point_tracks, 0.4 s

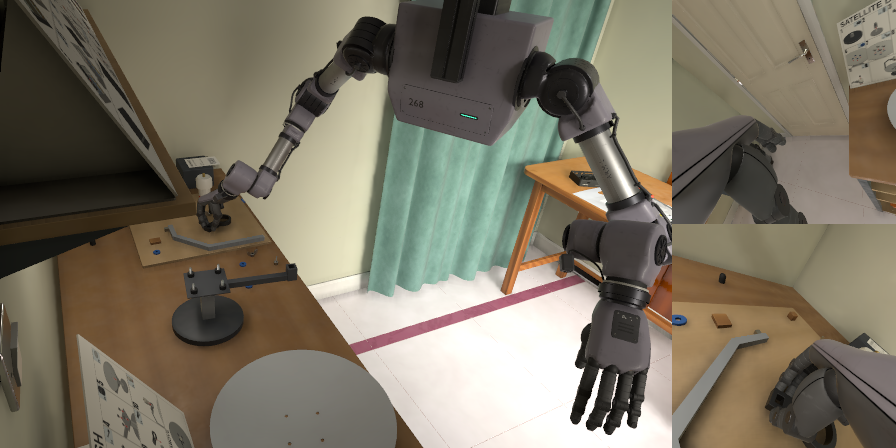R -394 5 1573, -12 89 45, -84 -33 43, 18, tips 15 30 124, 22 63 125, 5 63 124, -12 43 56, -28 40 50. L 365 243 747, -8 86 50, 35 -44 82, 96, tips 15 12 123, 26 -105 124, 5 -106 125, -16 -106 122, -40 -102 103. Base. Camera 857, 9 -86 -50
0: (208.9, 189.2, 1.519)
1: (212.9, 226.5, 1.564)
2: (204.0, 222.5, 1.581)
3: (0.015, 0.030, 0.124)
4: (0.022, 0.063, 0.125)
5: (0.005, 0.063, 0.124)
6: (-0.012, 0.043, 0.056)
7: (-0.028, 0.040, 0.050)
10: (611.0, 326.0, 0.687)
11: (580.1, 361.4, 0.794)
12: (584.0, 417.5, 0.699)
13: (0.015, 0.012, 0.123)
14: (0.026, -0.105, 0.124)
15: (0.005, -0.106, 0.125)
16: (-0.016, -0.106, 0.122)
17: (-0.040, -0.102, 0.103)
base: (0.000, 0.000, 0.000)

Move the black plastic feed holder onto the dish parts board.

0: (208.8, 190.9, 1.521)
1: (211.0, 227.3, 1.570)
2: (205.7, 224.8, 1.579)
3: (0.021, 0.068, 0.106)
4: (0.020, 0.041, 0.116)
5: (0.005, 0.046, 0.116)
7: (-0.027, 0.039, 0.051)
10: (610.9, 325.9, 0.687)
11: (580.0, 361.3, 0.794)
12: (583.9, 417.4, 0.699)
